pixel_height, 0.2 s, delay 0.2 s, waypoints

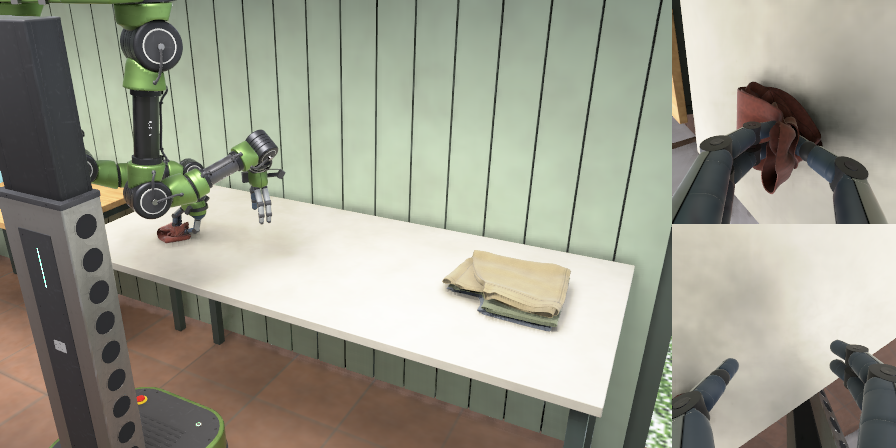R -247 679 1701, 0 100 0, 38 1 -92, 100, tips 0 -59 146, 12 58 147, -12 58 147. L -551 824 1906, -52 82 23, 75 57 -34, 5, tips 0 9 142, 12 -13 145, -12 -12 144. Base. Camera 856, -1 39 92, 100 2 0

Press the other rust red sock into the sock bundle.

R259211177499499499501t500500500i500500500m500499500 L180228033500500500506t500504503i500498501m500497502 B500501500
